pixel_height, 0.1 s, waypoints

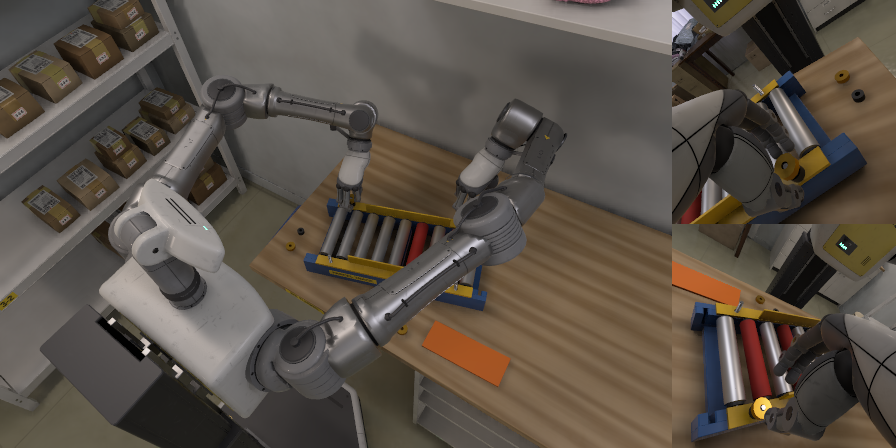R 230 946 711, 0 100 0, -83 0 -55, 36, tips 14 24 134, 25 77 135, 7 76 135, -11 43 71. L -82 1007 819, 1 100 -1, 36 0 93, 38, tips 14 -24 135, 25 -77 135, 7 -78 135, -11 -43 71. Base. Camera 1103, -10 80 59, 99 12 0

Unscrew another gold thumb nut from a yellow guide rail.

R474206156499500501499t500499500i500500500m500499500r500500499 L351197096501529501501t500500500i500500500m500500500r500500499 B500500500
